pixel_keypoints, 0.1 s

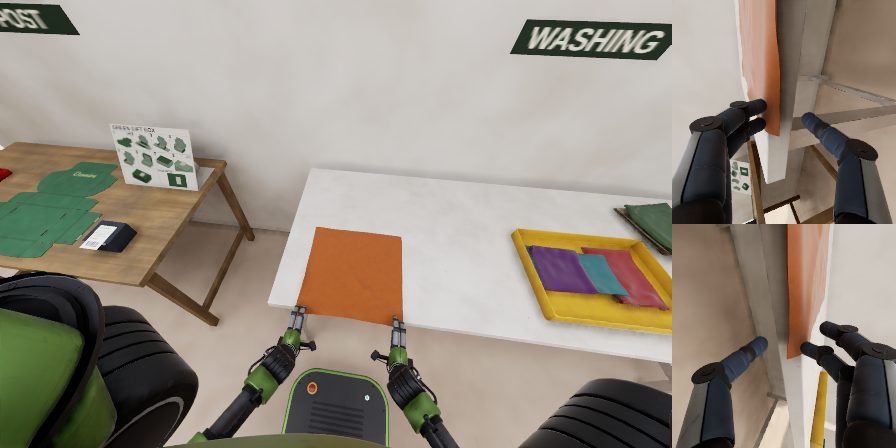R 211 373 820, 16 -50 85, 6 -86 -51, 46, tips 0 -27 145, 12 47 147, -12 25 147. L -129 332 851, 16 -50 85, -6 86 51, 38, tips 0 28 145, 12 -27 147, -12 -27 147. Base. Head 8 52. Camera 861, 0 -62 -79

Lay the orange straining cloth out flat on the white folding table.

R560703494557659492560645498t500505500i500493500m500494500 L454676494464636492464624499t500494500i500507500m500507500 B500500500
